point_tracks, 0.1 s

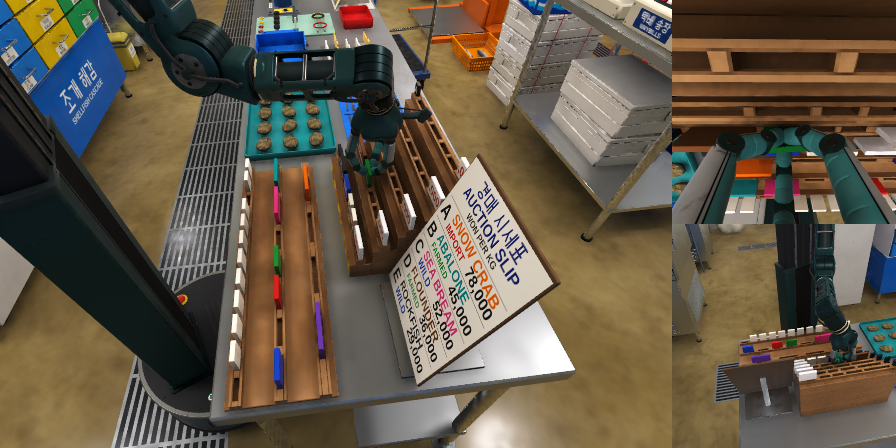R 75 -117 754, -2 68 73, -39 67 -63, 3, tips 0 -7 149, 6 3 150, -14 8 152. Base. Camera 1411, -3 -66 -75
0: (376.7, 116.1, 0.666)
1: (372.3, 164.2, 0.761)
2: (368.7, 170.4, 0.747)
3: (0.000, -0.007, 0.149)
4: (0.006, 0.003, 0.150)
5: (-0.014, 0.008, 0.152)
base: (0.000, 0.000, 0.000)

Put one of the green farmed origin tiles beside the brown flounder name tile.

0: (376.1, 116.0, 0.670)
1: (372.6, 164.3, 0.765)
2: (368.5, 171.3, 0.747)
3: (0.000, 0.006, 0.142)
4: (-0.015, -0.008, 0.135)
5: (0.011, -0.006, 0.136)
